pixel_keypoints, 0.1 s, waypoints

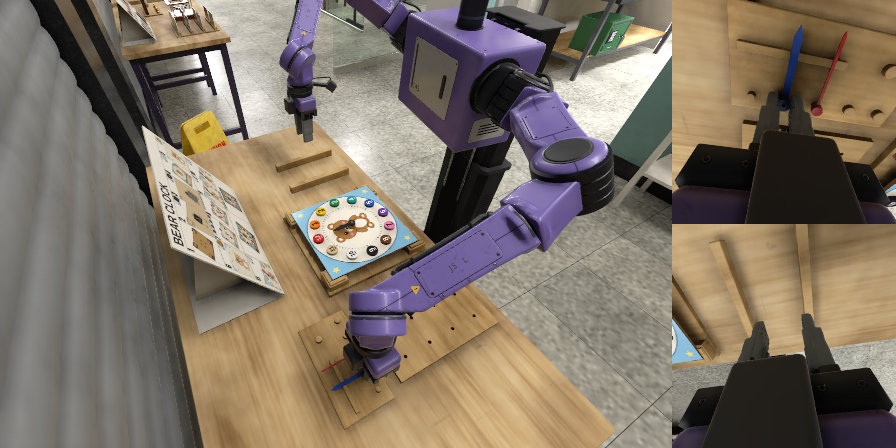R -94 -271 963, 1 69 73, -47 -64 61, 40. L 60 267 598, 1 69 72, -47 -63 61, 15. Base. Camera 646, -2 -69 -73

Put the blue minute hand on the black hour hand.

R464306501472371500464357501 L535665484527697483535719488 B500500500
